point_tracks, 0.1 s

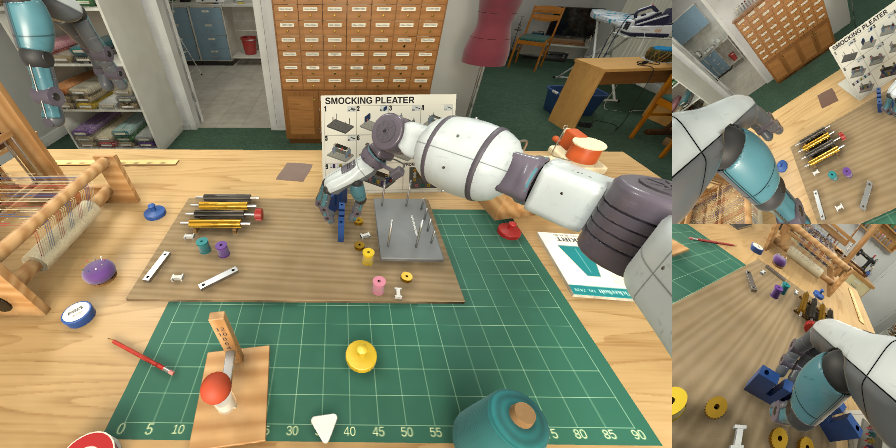R 16 -23 813, -1 75 67, -100 -3 2, 36, tips 21 30 153, 33 86 154, 9 86 154. L -360 -187 436, 0 75 66, 0 66 -75, 119, tips 21 13 152, 30 -130 154, 6 -130 154. Base. Head 0 41. Camera 583, 0 -75 -66
0: (341.7, 176.4, 0.733)
1: (351.2, 214.7, 0.812)
2: (330.3, 214.1, 0.813)
3: (0.021, 0.030, 0.153)
4: (0.033, 0.086, 0.154)
5: (0.009, 0.086, 0.154)
10: (29.6, -12.4, 0.357)
11: (51.5, 111.6, 0.384)
12: (112.0, 78.2, 0.488)
13: (0.021, 0.013, 0.152)
14: (0.030, -0.130, 0.154)
15: (0.006, -0.130, 0.154)
base: (0.000, 0.000, 0.000)
head: (0.000, 0.722)

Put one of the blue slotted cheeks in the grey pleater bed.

0: (341.8, 176.6, 0.733)
1: (349.5, 214.8, 0.812)
2: (332.1, 214.3, 0.813)
3: (0.021, 0.036, 0.153)
4: (0.033, 0.082, 0.154)
5: (0.009, 0.082, 0.154)
10: (30.1, -11.8, 0.357)
11: (51.9, 112.1, 0.384)
12: (112.2, 78.6, 0.489)
head: (0.000, 0.724)
